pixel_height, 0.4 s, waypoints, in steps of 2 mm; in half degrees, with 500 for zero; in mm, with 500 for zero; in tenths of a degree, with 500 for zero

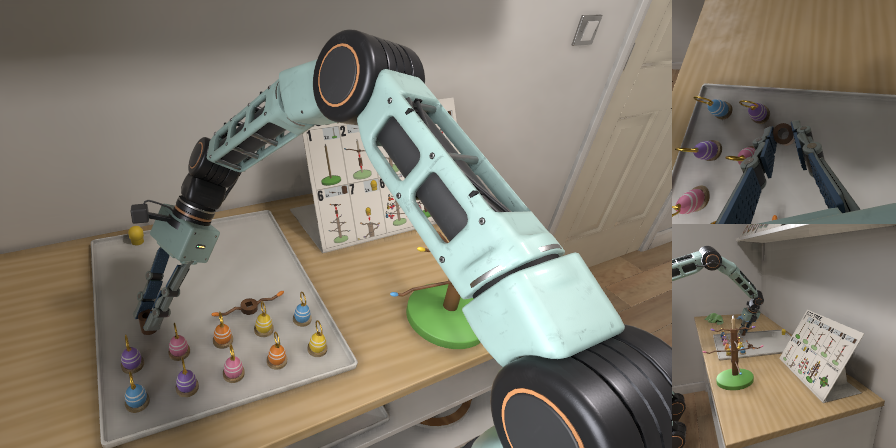R -271 607 579, -37 84 -39, -71 1 70, 25. Base. Camera 1424, 4 57 82, 100 -7 0

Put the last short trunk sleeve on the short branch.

R213267455500518500488 B500500500
